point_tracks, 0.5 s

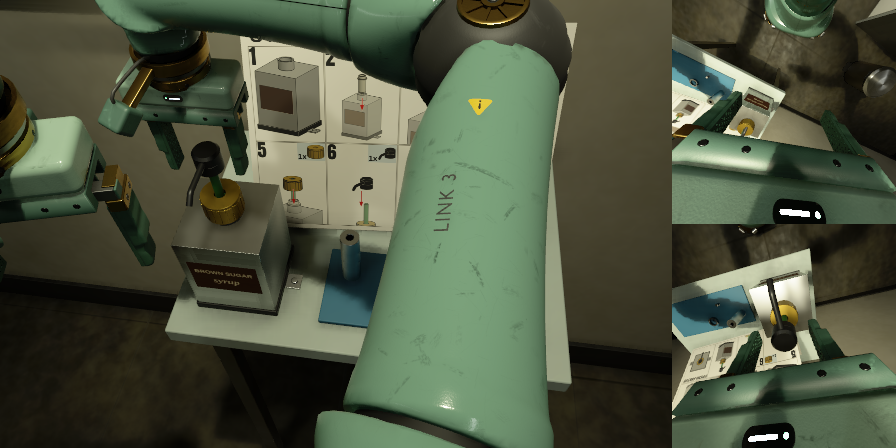R -142 -72 627, 6 60 80, -98 -10 14, 65. L -211 25 447, 6 61 79, -99 11 -2, 110. Camera 696, -6 -60 -79
0: (176.4, 69.1, 0.532)
1: (243.6, 161.2, 0.621)
2: (170.2, 154.7, 0.633)
10: (-17.2, 146.9, 0.351)
11: (-16.5, 264.8, 0.446)
12: (148.9, 245.9, 0.448)

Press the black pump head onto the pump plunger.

0: (173.8, 58.4, 0.523)
1: (242.4, 153.4, 0.612)
2: (167.9, 146.9, 0.625)
10: (-16.9, 146.9, 0.351)
11: (-16.2, 264.8, 0.446)
12: (149.2, 245.9, 0.448)
